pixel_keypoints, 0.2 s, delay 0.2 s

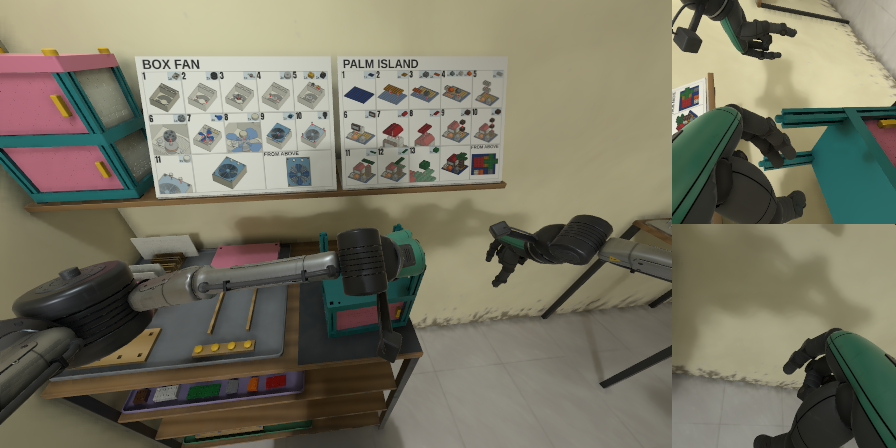R 387 111 569, -7 77 63, 29 -59 76, 44, tips 15 6 125, 15 87 125, 6 43 75, -10 40 66, -21 39 60. L 104 86 464, -15 23 96, -97 15 -19, 30, tips 15 -24 124, 24 -69 125, 7 -70 125, -10 -40 66, -21 -39 60. Base. Head -6 36. Camera 1426, 0 -79 -61

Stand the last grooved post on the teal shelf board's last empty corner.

R683511500659582495652550504t500500500i500501500m500500500r500500500l500500500 L521556483489567478516557490t500501500i500500500m500501500r500500500l500500500
